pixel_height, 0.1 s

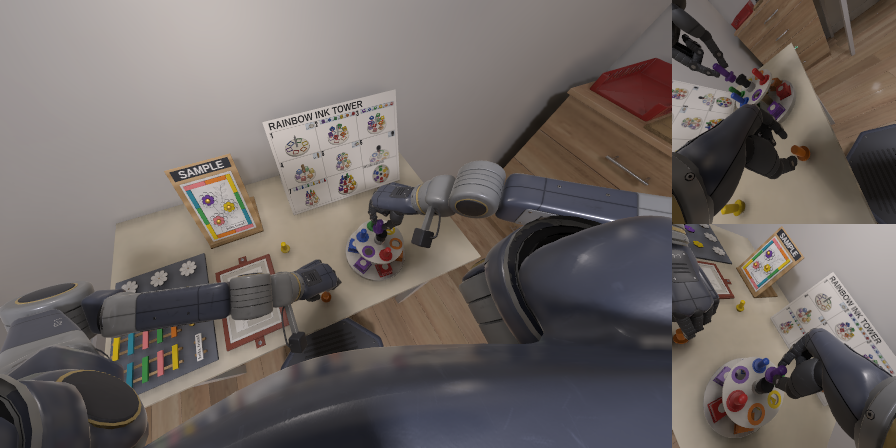R 108 475 277, -4 100 3, -81 -5 59, 4, tips 15 32 124, 16 58 126, 7 45 63, -10 43 56, -22 41 51. L -28 588 137, 5 100 3, -85 6 -53, 18, tips 15 -24 125, 15 -70 125, 6 -43 74, -10 -40 66, -21 -39 60. Base. Head -15 60. Camera 660, 0 87 50, 100 0 0

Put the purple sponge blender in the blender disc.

R373235168500502501496t501512496i502488496m500500500r500500500l500500500 L324290072t500500500i500500500m500500500r500500500l501500499 B500500500 E500500
